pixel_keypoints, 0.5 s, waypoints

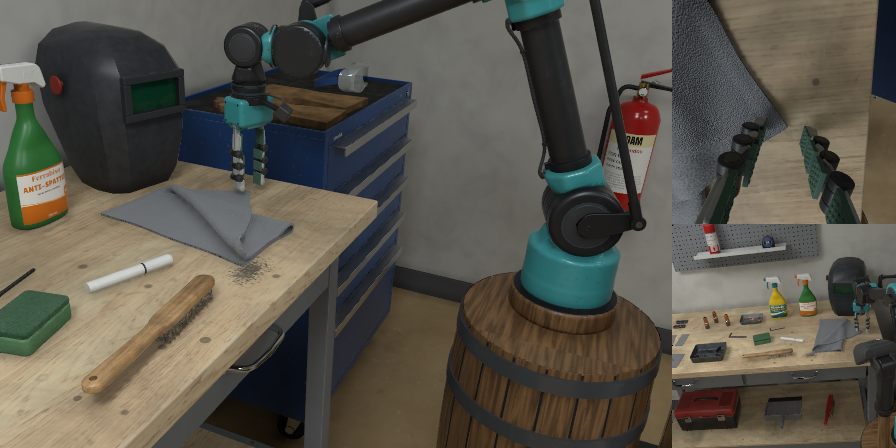R -171 -91 1260, -5 91 41, 65 -28 70, 38. Camera 1370, 5 -91 -41

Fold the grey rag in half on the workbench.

R412352504405444509420437498
